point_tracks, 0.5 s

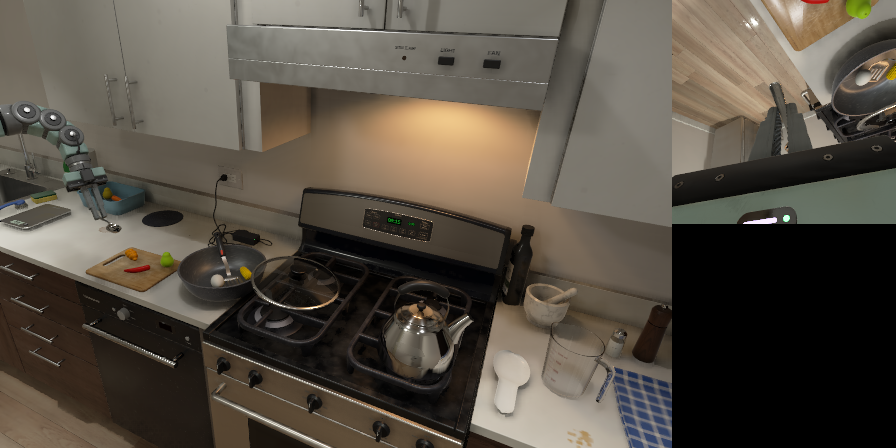R -737 -28 1326, 38 93 -1, 71 -28 65, 10. Base. Camera 1739, 4 -90 -42
0: (84.5, 178.3, 1.326)
1: (93.6, 215.2, 1.316)
2: (103.9, 212.6, 1.335)
base: (0.000, 0.000, 0.000)

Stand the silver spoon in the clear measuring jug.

0: (86.5, 169.2, 1.279)
1: (94.2, 207.4, 1.266)
2: (101.6, 206.0, 1.277)
